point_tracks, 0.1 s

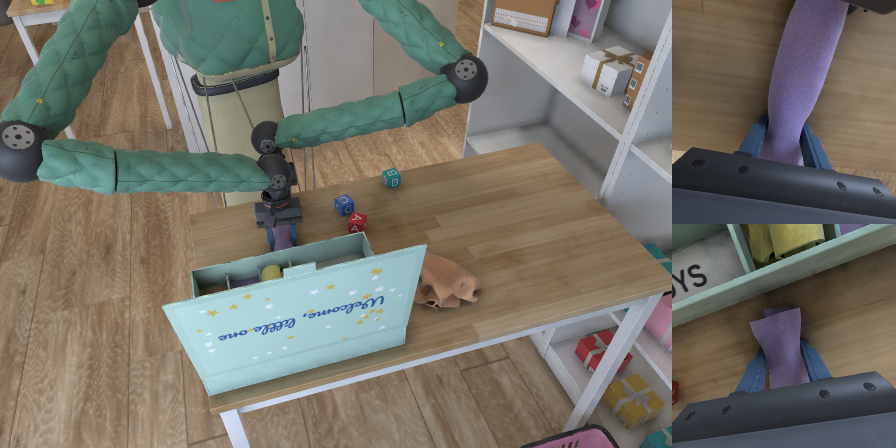R -134 49 1342, 6 79 61, -99 14 -9, 44. L -156 -49 1448, 6 79 61, -98 16 -10, 43. Base. Camera 962, -4 -73 -68
0: (276.2, 203.6, 1.269)
1: (294.7, 240.2, 1.345)
2: (269.7, 244.0, 1.339)
10: (272.4, 167.8, 1.375)
11: (266.9, 207.0, 1.444)
12: (289.7, 203.4, 1.451)
base: (0.000, 0.000, 0.000)

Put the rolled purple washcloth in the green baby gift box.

0: (276.3, 203.6, 1.269)
1: (294.1, 240.3, 1.345)
2: (270.4, 243.8, 1.339)
10: (272.4, 167.7, 1.376)
11: (267.2, 206.8, 1.445)
12: (289.3, 203.4, 1.451)
